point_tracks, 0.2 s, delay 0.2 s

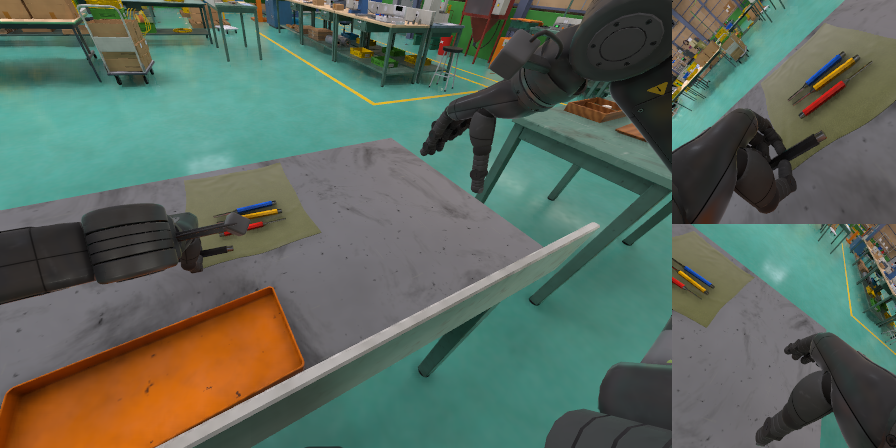R 185 -95 416, -6 73 68, -39 -65 65, 96, tips 15 -12 123, 21 106 124, 4 106 125, -13 107 122, -28 104 102. L -256 63 479, -11 64 76, 36 74 -57, 1, tips 18 -35 105, 18 -57 108, 7 -45 63, -10 -43 56, -22 -42 51. Base. Camera 428, 6 -73 -69
0: (483.1, 82.7, 0.334)
1: (476.4, 183.9, 0.378)
2: (427.2, 147.9, 0.454)
3: (0.015, -0.012, 0.123)
4: (0.021, 0.106, 0.124)
5: (0.004, 0.106, 0.125)
6: (-0.013, 0.107, 0.122)
7: (-0.028, 0.104, 0.102)
10: (174.0, 214.0, 0.387)
11: (197.7, 261.6, 0.473)
12: (197.0, 252.3, 0.485)
13: (0.018, -0.035, 0.105)
14: (0.018, -0.057, 0.108)
15: (0.007, -0.045, 0.063)
16: (-0.010, -0.043, 0.056)
17: (-0.022, -0.042, 0.051)
base: (0.000, 0.000, 0.000)

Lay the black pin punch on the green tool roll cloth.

0: (483.5, 82.4, 0.334)
1: (476.6, 183.9, 0.378)
2: (427.3, 147.7, 0.454)
10: (233.8, 190.6, 0.445)
11: (244.9, 234.9, 0.534)
12: (242.8, 227.5, 0.544)
13: (0.019, -0.047, 0.100)
14: (0.021, -0.044, 0.100)
15: (0.007, -0.045, 0.062)
16: (-0.011, -0.042, 0.056)
17: (-0.021, -0.042, 0.051)
